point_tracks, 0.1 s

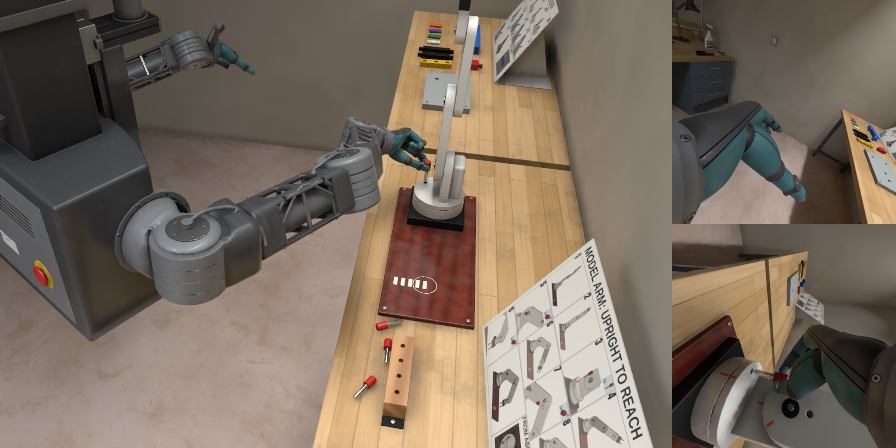R 217 -147 1550, 82 52 24, 17 -61 77, 4, tips 16 32 124, 16 59 125, 7 44 67, -10 42 59. L -243 -419 1648, 68 24 69, 49 56 -67, 64, tips 15 7 124, 15 -100 125, 6 -43 74, -10 -40 66. Base. Camera 978, 3 -78 -63
0: (384.6, 135.3, 1.521)
1: (423.7, 165.4, 1.541)
2: (424.3, 160.0, 1.559)
3: (0.016, 0.032, 0.124)
4: (0.016, 0.059, 0.125)
5: (0.007, 0.044, 0.067)
6: (-0.010, 0.042, 0.059)
10: (202.9, 41.3, 1.566)
11: (247.6, 67.8, 1.620)
12: (235.1, 55.2, 1.677)
13: (0.015, 0.007, 0.124)
14: (0.015, -0.100, 0.125)
15: (0.006, -0.043, 0.074)
16: (-0.010, -0.040, 0.066)
base: (0.000, 0.000, 0.000)

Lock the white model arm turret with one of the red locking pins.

0: (384.4, 138.6, 1.526)
1: (423.6, 167.8, 1.547)
2: (424.1, 163.3, 1.562)
3: (0.016, 0.038, 0.123)
4: (0.017, 0.054, 0.124)
5: (0.007, 0.044, 0.066)
13: (0.014, 0.008, 0.125)
